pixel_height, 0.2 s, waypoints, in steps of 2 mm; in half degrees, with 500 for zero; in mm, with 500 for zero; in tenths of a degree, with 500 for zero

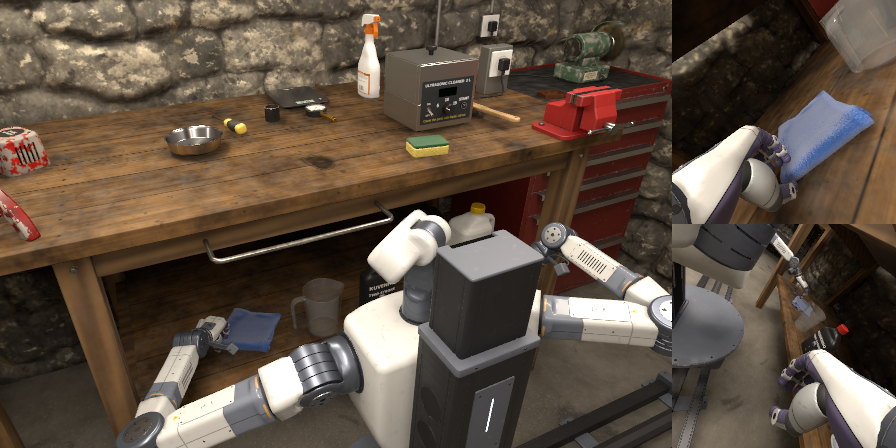R 454 856 1055, 1 100 1, -100 1 9, 30, tips 15 24 125, 21 70 126, 4 69 125, -13 70 121, -28 72 109. L -355 1024 1086, -2 93 36, -16 36 -92, 27, tips 15 -27 124, 21 -68 125, 4 -70 125, -13 -66 122, -28 -68 109. Base. Camera 1477, -1 50 87, 100 2 0

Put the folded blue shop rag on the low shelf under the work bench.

R506300310500500500499t500500500i500501500r500500500l500500500 L220342227505500499493t500498500i500505500m500504500r500503500l501503500 B500500500
